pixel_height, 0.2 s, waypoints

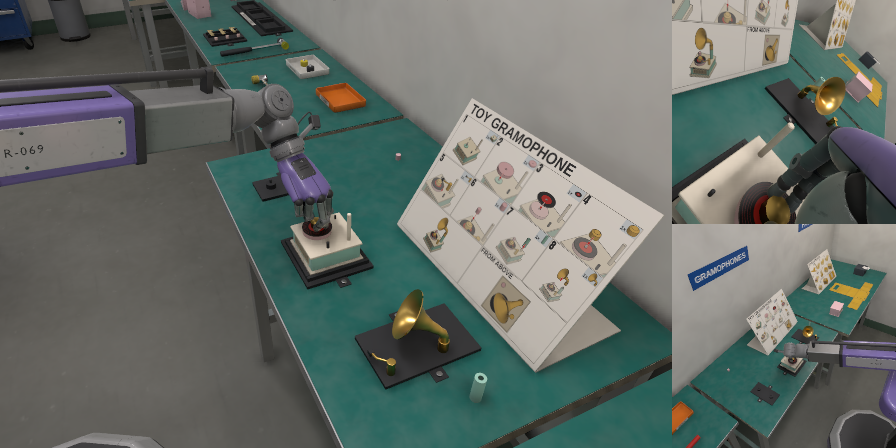R -42 607 782, 0 100 1, 61 1 -79, 16, tips 15 32 121, 24 63 123, 6 61 122, -8 28 65, -16 31 56. Base. Camera 692, 0 62 79, 100 1 0

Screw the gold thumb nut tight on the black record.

R316219085499564501485t502516494i498492498m500495498r500500499l500500501 B500500500
